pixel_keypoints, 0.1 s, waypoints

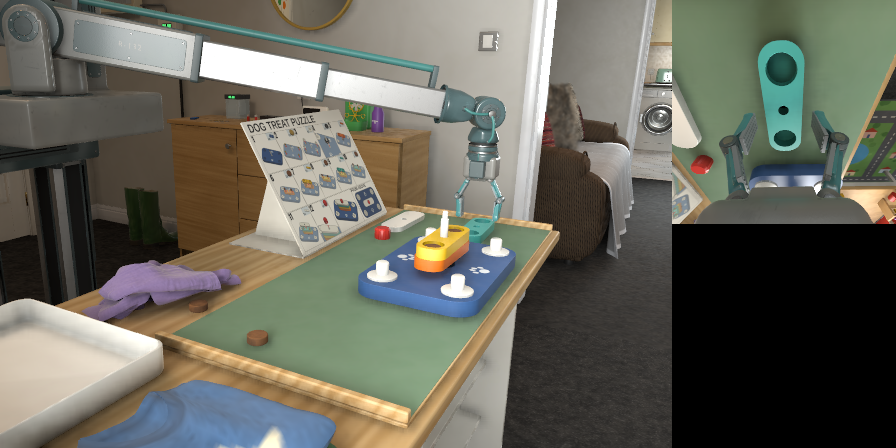R 323 -23 1332, -1 96 27, 89 13 -44, 70. Camera 389, 1 -96 -27

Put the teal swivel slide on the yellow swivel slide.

R643407502619480502658487502
